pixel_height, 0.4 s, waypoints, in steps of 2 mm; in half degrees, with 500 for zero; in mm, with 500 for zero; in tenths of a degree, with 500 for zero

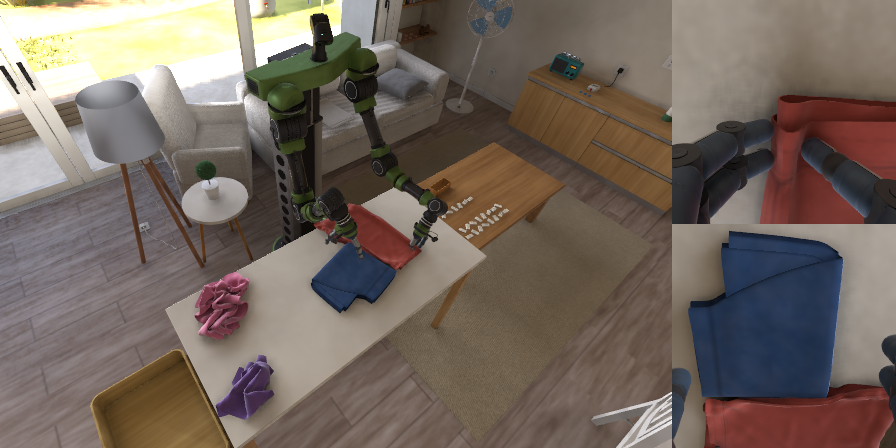R 91 1117 869, 1 100 0, -85 0 52, 126, tips 0 -75 146, 12 74 146, -12 74 147. L 459 1338 1067, 0 100 0, -76 -1 -65, 18, tips 0 21 146, 12 -15 146, -12 -14 147. Base. Camera 2140, 4 75 66, 100 -5 0

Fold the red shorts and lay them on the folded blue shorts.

R343247511t500500500i500500500m500500499 L415245400501500500493t500500500i500507500m500508500
